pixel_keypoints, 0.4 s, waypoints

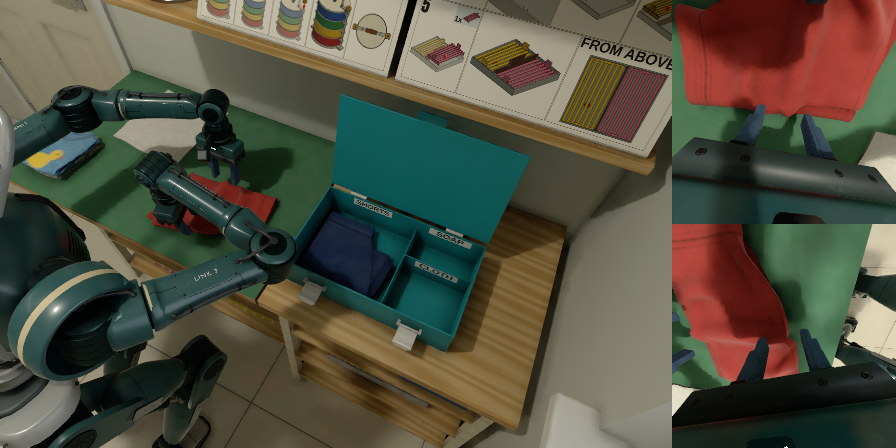R -352 -7 1066, 5 48 87, -21 86 -46, 45. L -286 -124 1147, -6 66 75, -90 -36 25, 50. Base. Camera 1679, 1 -58 -82

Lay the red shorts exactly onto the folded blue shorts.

R342461529 L386385522380432520403446521 B500500500
